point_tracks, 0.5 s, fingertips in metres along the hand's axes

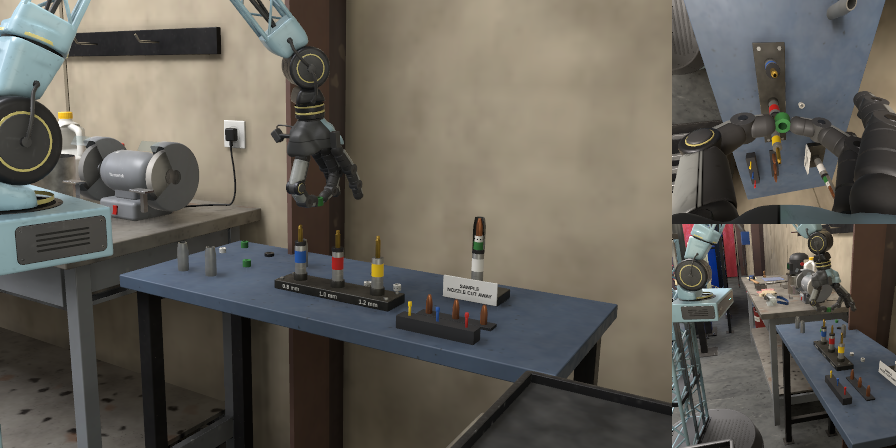R -35 -45 1472, 9 94 32, 60 -31 74, 14, tips 0 -21 157, 30 95 176, 0 16 160, -30 95 176. Camera 449, 0 -98 -20
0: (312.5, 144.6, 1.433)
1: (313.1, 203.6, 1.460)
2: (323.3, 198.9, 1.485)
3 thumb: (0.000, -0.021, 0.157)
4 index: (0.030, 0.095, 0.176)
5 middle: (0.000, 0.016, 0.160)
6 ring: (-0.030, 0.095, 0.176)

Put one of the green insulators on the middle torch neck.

0: (331.0, 159.8, 1.408)
1: (334.2, 218.4, 1.441)
2: (340.2, 215.1, 1.456)
3 thumb: (0.000, -0.017, 0.156)
4 index: (0.030, 0.094, 0.176)
5 middle: (0.000, 0.008, 0.157)
